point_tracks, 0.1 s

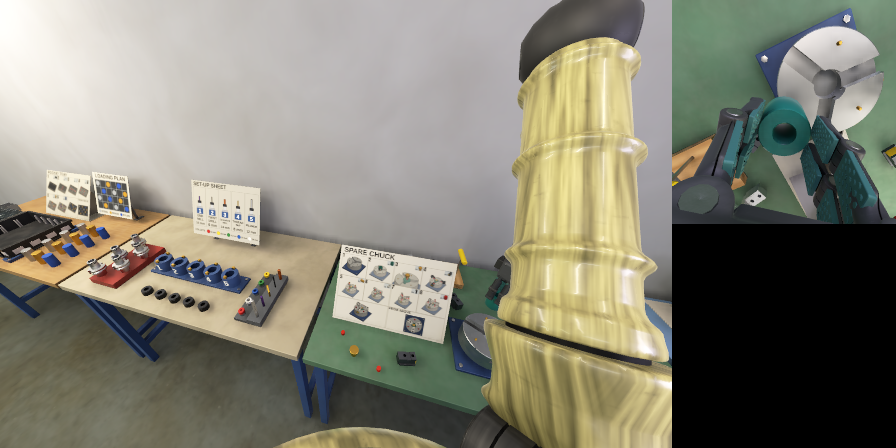R 547 233 751, 0 82 57, -83 31 -45, 49. Base. Camera 833, 0 -82 -57
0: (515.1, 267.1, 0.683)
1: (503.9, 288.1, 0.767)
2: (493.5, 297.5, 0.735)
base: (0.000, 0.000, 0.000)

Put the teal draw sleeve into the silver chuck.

0: (520.9, 283.5, 0.643)
1: (508.2, 305.0, 0.723)
2: (498.1, 313.4, 0.698)
